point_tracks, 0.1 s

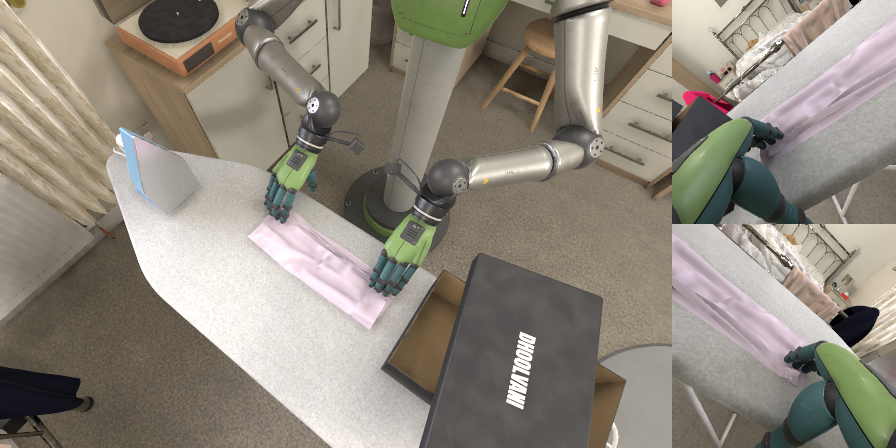R -90 -52 823, -8 57 82, -59 63 -50, 96, tips 15 -12 123, 21 106 124, 4 106 125, -13 107 122, -28 104 102. L 114 88 747, -9 58 81, 58 -63 52, 96, tips 15 12 123, 21 -105 124, 4 -106 125, -13 -107 121, -28 -105 102. Camera 1588, -2 -46 -89
0: (296.4, 165.3, 0.725)
1: (312.2, 186.9, 0.852)
2: (280.5, 216.5, 0.794)
3: (0.015, -0.012, 0.123)
4: (0.021, 0.106, 0.124)
5: (0.004, 0.106, 0.125)
6: (-0.013, 0.107, 0.122)
7: (-0.028, 0.104, 0.102)
10: (402.2, 232.4, 0.650)
11: (401.5, 246.0, 0.777)
12: (374.2, 283.3, 0.717)
13: (0.015, 0.012, 0.123)
14: (0.021, -0.105, 0.124)
15: (0.004, -0.106, 0.125)
16: (-0.013, -0.107, 0.121)
17: (-0.028, -0.105, 0.102)

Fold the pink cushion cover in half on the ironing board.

0: (296.5, 165.4, 0.726)
1: (312.3, 186.9, 0.853)
2: (280.7, 216.6, 0.795)
3: (0.015, -0.012, 0.124)
4: (0.021, 0.105, 0.125)
7: (-0.028, 0.104, 0.103)
10: (402.0, 232.7, 0.651)
11: (401.5, 246.0, 0.778)
12: (374.2, 283.3, 0.718)
13: (0.015, 0.013, 0.124)
14: (0.021, -0.106, 0.125)
17: (-0.028, -0.104, 0.103)
